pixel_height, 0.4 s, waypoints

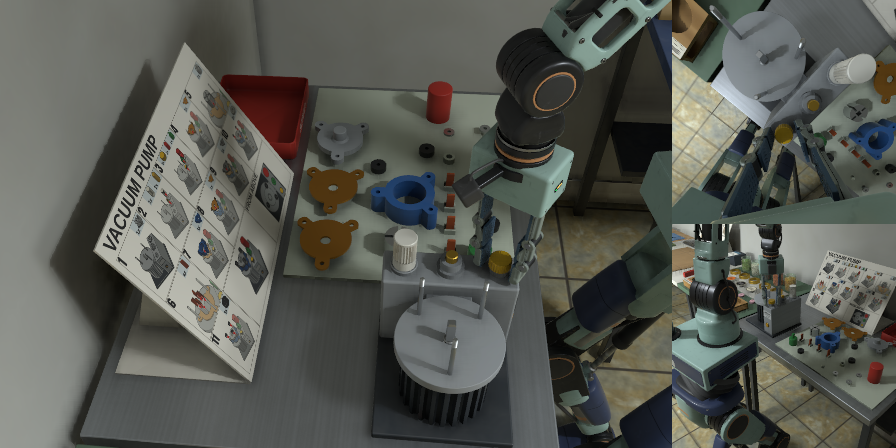R 193 705 601, 1 100 0, -78 1 62, 38. Base. Camera 873, -2 73 69, 100 2 0

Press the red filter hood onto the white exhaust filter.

R501254174500500501504 B500500500
